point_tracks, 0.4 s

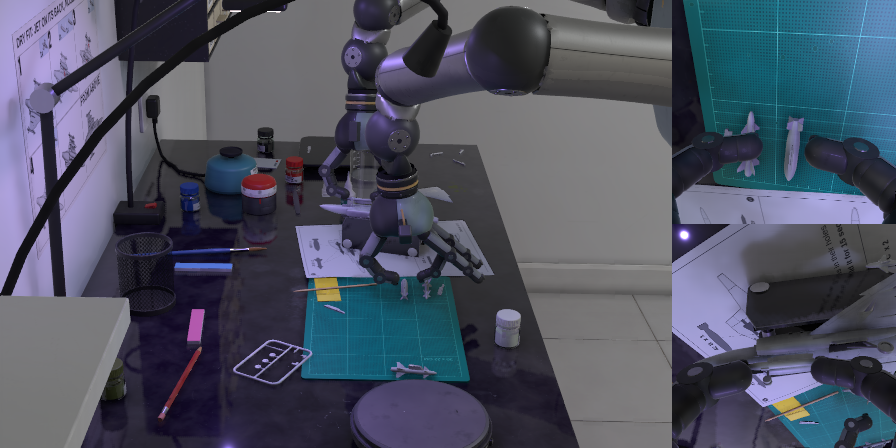R 40 -39 1692, -3 99 14, 96 6 -29, 34, tips 0 -28 129, 23 89 139, 0 24 130, -23 88 140. L 108 86 1514, 12 91 40, -99 9 10, 24, tips 0 22 129, 23 -102 129, 0 -20 131, -23 -102 129. Base. Camera 1476, 1 -91 -41
0: (361.6, 126.7, 1.676)
1: (343.8, 198.4, 1.700)
2: (375.2, 200.3, 1.684)
3: (0.000, -0.028, 0.129)
4: (0.023, 0.089, 0.139)
5: (0.000, 0.024, 0.130)
6: (-0.023, 0.088, 0.140)
10: (399.4, 207.1, 1.467)
11: (392.6, 282.4, 1.517)
12: (422.4, 279.9, 1.512)
13: (0.000, 0.022, 0.129)
14: (0.023, -0.102, 0.129)
15: (0.000, -0.020, 0.131)
16: (-0.023, -0.102, 0.129)
base: (0.000, 0.000, 0.000)

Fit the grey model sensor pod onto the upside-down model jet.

0: (355.0, 129.5, 1.680)
1: (347.6, 202.3, 1.699)
2: (370.3, 201.7, 1.687)
3: (0.000, -0.026, 0.128)
5: (0.000, 0.020, 0.129)
10: (399.4, 207.2, 1.467)
11: (392.5, 282.5, 1.517)
12: (422.4, 280.0, 1.512)
15: (0.000, -0.020, 0.130)
